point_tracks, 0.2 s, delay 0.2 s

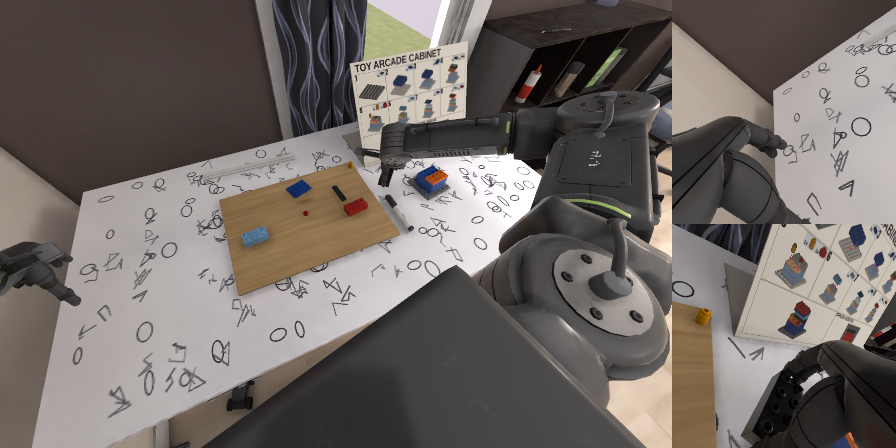R 145 -141 715, -1 58 81, 34 -76 55, 57, tips 12 4 105, 19 74 106, 5 74 105, -9 35 47, -18 35 43. L -442 90 406, 0 58 81, 68 60 -42, 81, tips 12 8 104, 20 -86 105, 5 -87 105, -9 -34 55, -18 -33 50. Base. Head -33 55. Camera 1287, 0 -58 -82
0: (393.9, 138.3, 0.617)
1: (382.1, 183.0, 0.694)
2: (388.3, 165.5, 0.736)
3: (0.012, 0.004, 0.105)
4: (0.019, 0.074, 0.106)
5: (0.005, 0.074, 0.105)
6: (-0.009, 0.035, 0.047)
7: (-0.018, 0.035, 0.043)
10: (-19.7, 239.4, 0.308)
11: (72.7, 300.3, 0.385)
12: (58.9, 257.9, 0.427)
13: (0.012, 0.008, 0.104)
14: (0.020, -0.086, 0.105)
15: (0.005, -0.087, 0.105)
16: (-0.009, -0.034, 0.055)
17: (-0.018, -0.033, 0.050)
base: (0.000, 0.000, 0.000)
head: (-0.580, 0.953)

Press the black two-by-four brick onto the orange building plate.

0: (409.9, 133.8, 0.622)
1: (393.4, 175.6, 0.706)
2: (404.5, 164.2, 0.734)
3: (0.015, 0.047, 0.093)
4: (0.018, 0.052, 0.103)
5: (0.004, 0.052, 0.100)
6: (-0.009, 0.034, 0.048)
10: (-19.8, 239.5, 0.308)
11: (72.6, 300.4, 0.385)
12: (58.9, 257.9, 0.427)
13: (0.013, 0.008, 0.104)
14: (0.020, -0.085, 0.105)
